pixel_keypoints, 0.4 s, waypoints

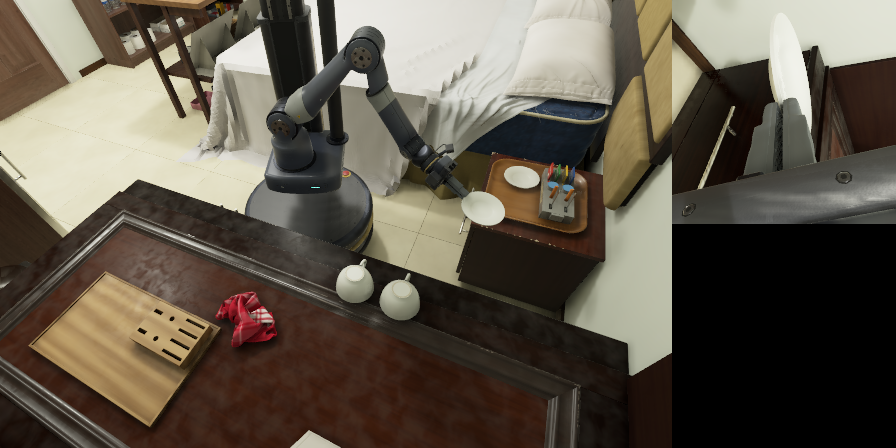R 395 -93 1093, 66 71 -24, 15 -45 -88, 3. Base. Camera 996, -8 -65 -75

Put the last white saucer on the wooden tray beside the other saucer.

R619414572649445579651442588 B500500500
